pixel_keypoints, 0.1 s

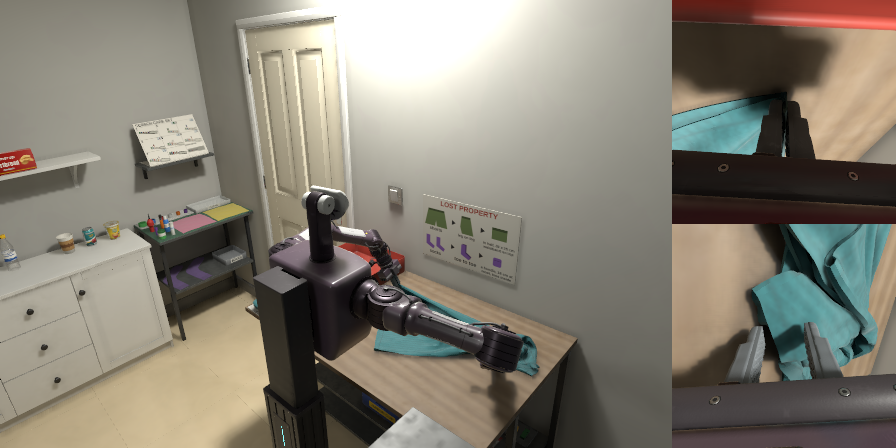R 549 469 1528, 38 47 80, 33 -87 35, 35. L 289 293 2023, 47 85 22, 66 -51 55, 3. Base. Camera 1100, -7 -92 -39

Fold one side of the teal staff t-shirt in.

R652688503 L550561500564590502559596498 B500500500
